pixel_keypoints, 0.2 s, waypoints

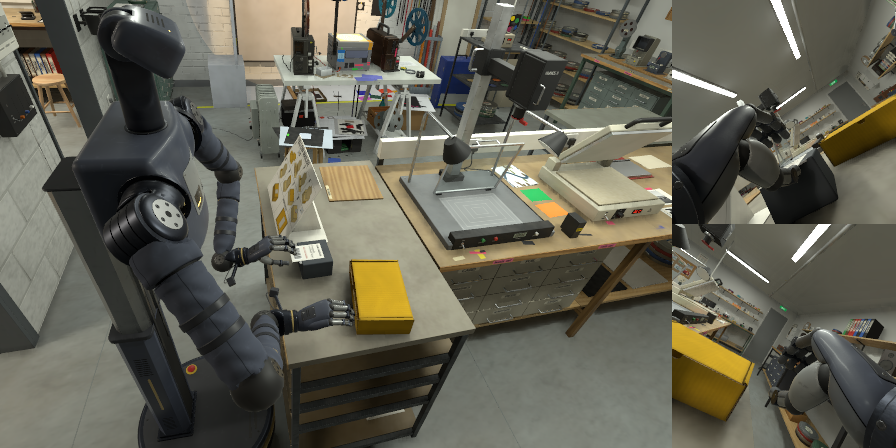R 20 263 1052, 73 38 58, 66 -61 -43, 36, tips 15 22 124, 21 72 125, 4 73 125, -12 73 122, -27 75 110. L -159 113 1264, 86 28 43, -48 72 50, 41, tips 15 -19 124, 21 -74 125, 4 -76 125, -12 -74 121, -27 -77 109. Base. Camera 1860, 8 -77 -63

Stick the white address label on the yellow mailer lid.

R474621500499645502514628498t500500500i500500500m500501501r500500500l500500500 L413540521446554515449539518t501490498i500505499m500502499r500504500l500504500 B500500500
